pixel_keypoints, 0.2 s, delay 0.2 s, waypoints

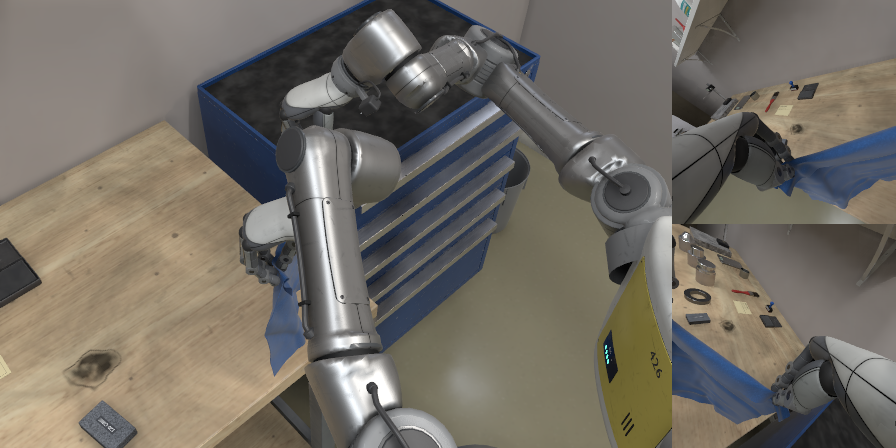R -46 -112 1118, -2 69 72, -98 -14 11, 0, tips 17 42 135, 26 53 135, 7 54 137, -11 51 132. L -82 55 971, -1 64 76, 100 -2 3, 0, tips 18 -45 134, 25 -59 135, 6 -58 136, -11 -53 131. Camera 1964, 1 -65 -76

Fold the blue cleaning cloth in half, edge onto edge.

R470302500t502516494i497493498m500494497r500501500 L436473499448558499433559499t501491497i499507497m500502498r500499500
